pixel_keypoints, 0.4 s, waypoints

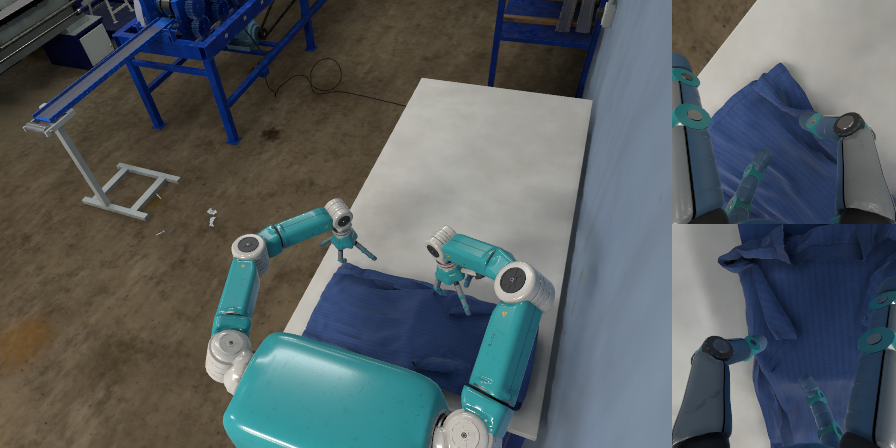R 343 184 1441, 33 64 70, -92 38 8, 47, tips 0 -30 123, 95 0 110, 0 30 123, -96 0 108. L 38 96 1659, 15 59 79, 37 -77 51, 41, tips 0 28 123, 94 0 110, 0 -27 123, -95 0 110. Base. Camera 1425, -11 -67 -74

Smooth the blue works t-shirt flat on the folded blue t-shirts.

R608558534619578545602602529t500500500i501500499m500501500r500500500 L507520517516536518508562517t500500500i502500498m500499501r498500498 B500500500
